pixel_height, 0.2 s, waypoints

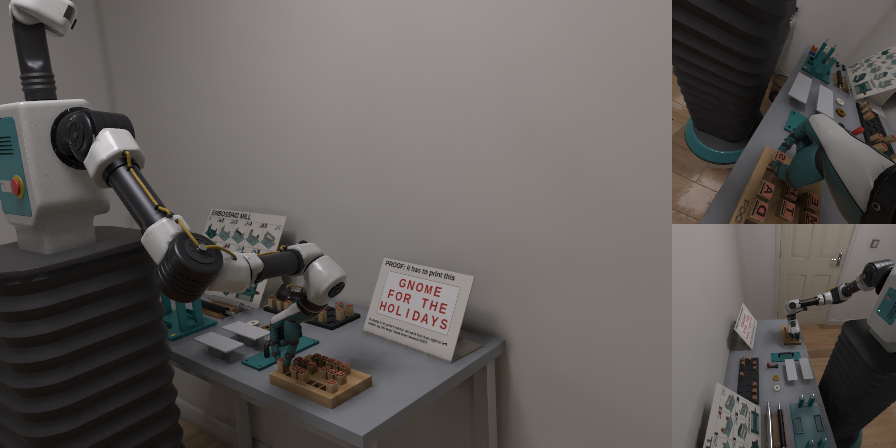R -163 542 1226, -15 98 -15, -71 0 70, 5, tips 17 33 124, 17 60 126, 7 45 63, -11 43 56, -22 42 51. Base. Camera 595, -2 20 98, 100 8 0

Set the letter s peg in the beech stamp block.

R283362044500501500495t501516495i502483494m500500500r501499500l500500500 B500499500
